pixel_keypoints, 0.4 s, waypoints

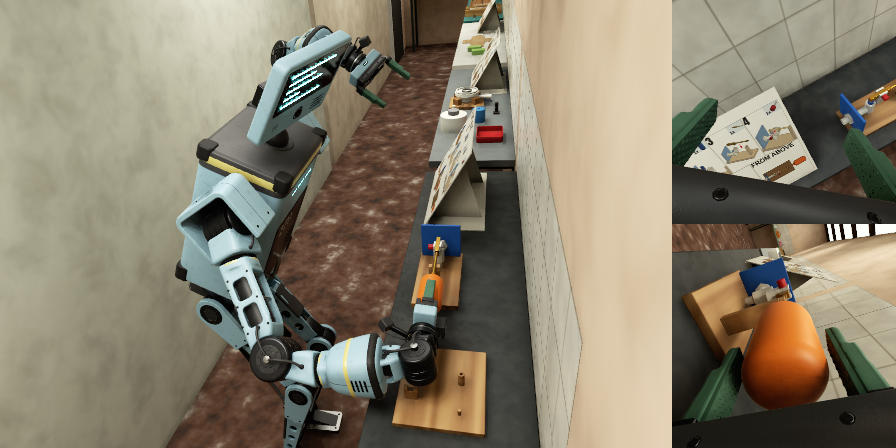R 220 173 1212, 26 -51 82, -4 -86 -51, 70. L 167 -386 1481, 79 61 -12, -61 74 -27, 110. Base. Camera 887, -13 -86 -50

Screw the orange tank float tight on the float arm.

R586660500591626495593591504 L524263500 B500500500
